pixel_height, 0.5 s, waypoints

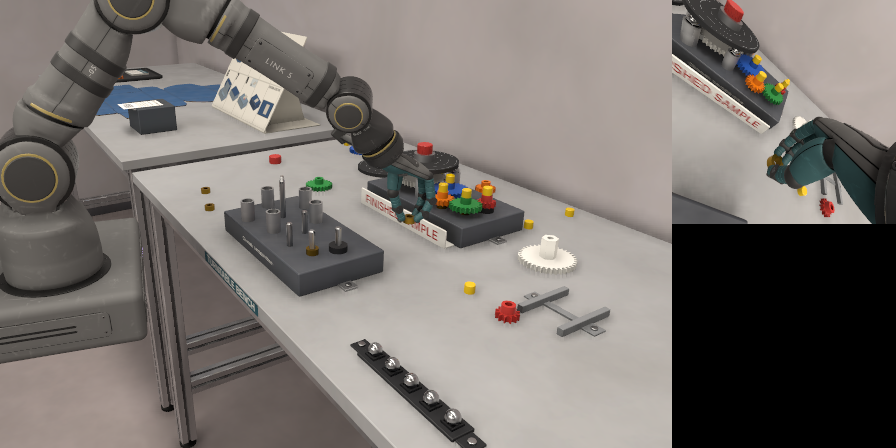R 118 370 899, 1 100 0, 95 -1 31, 12, tips 13 27 104, 18 53 105, 3 50 105. Base. Camera 457, 0 40 92, 100 0 0

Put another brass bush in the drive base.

R353190129499500501488t501513496i500492497m500495498
